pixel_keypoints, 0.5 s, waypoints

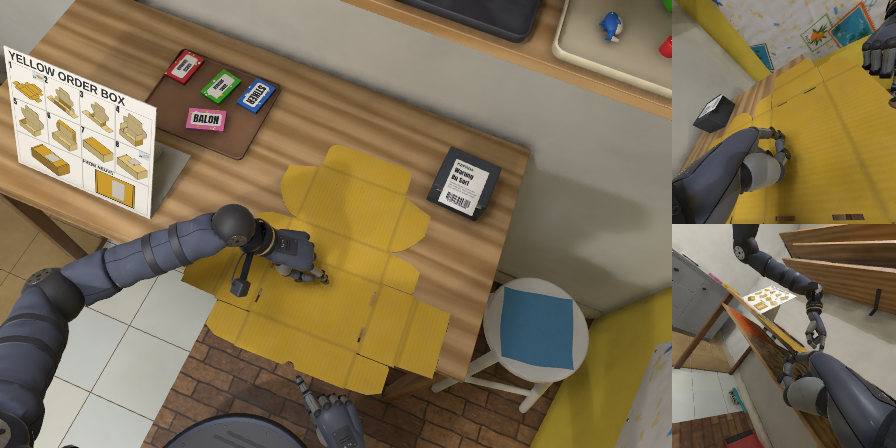R -38 356 1013, -32 -16 93, -32 -91 -27, 0, tips 32 78 94, 29 110 122, 6 40 64, -10 37 59, -22 37 55. L -84 100 1040, -7 40 91, -100 -5 -6, 0, tips 32 -78 95, 29 -110 122, 5 -41 64, -10 -37 58, -22 -37 55. Base. Camera 1812, 8 -40 -91

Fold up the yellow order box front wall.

R507785473487746476484734476t500500500i500500500m500500500r500500500l501500500 L458544517453573515463574515t501500500i500500500m500500500r500500500l500500500 B500500500
